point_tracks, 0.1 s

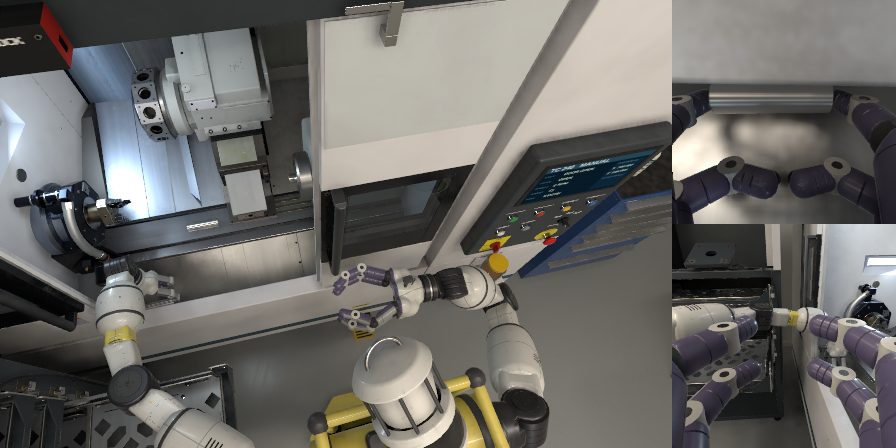R 21 229 1161, -98 14 -11, -17 -87 46, 58, tips 29 -42 235, 29 41 234, -29 42 235, -29 -42 234. L -801 325 1734, -3 48 88, -97 19 -13, 129, tips 30 64 244, 29 -91 237, -29 -18 173, -29 18 174. Camera 2374, 3 -47 -88
0: (381.5, 294.0, 1.174)
1: (344.5, 313.1, 1.143)
2: (339.8, 287.9, 1.179)
3: (0.029, -0.042, 0.235)
4: (0.029, 0.041, 0.234)
5: (-0.029, 0.042, 0.235)
6: (-0.029, -0.042, 0.234)
10: (142.9, 287.4, 1.629)
11: (136.2, 300.2, 1.724)
12: (171.2, 292.9, 1.744)
13: (0.030, 0.064, 0.244)
14: (0.029, -0.091, 0.237)
15: (-0.029, -0.018, 0.173)
16: (-0.029, 0.018, 0.174)

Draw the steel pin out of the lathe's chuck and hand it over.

0: (381.7, 294.1, 1.174)
1: (344.7, 313.2, 1.143)
2: (340.0, 287.9, 1.179)
3: (0.029, -0.041, 0.234)
5: (-0.029, 0.041, 0.234)
6: (-0.029, -0.041, 0.234)
10: (142.4, 286.5, 1.624)
11: (137.6, 299.3, 1.720)
12: (169.2, 292.7, 1.737)
13: (0.030, 0.042, 0.242)
14: (0.029, -0.064, 0.238)
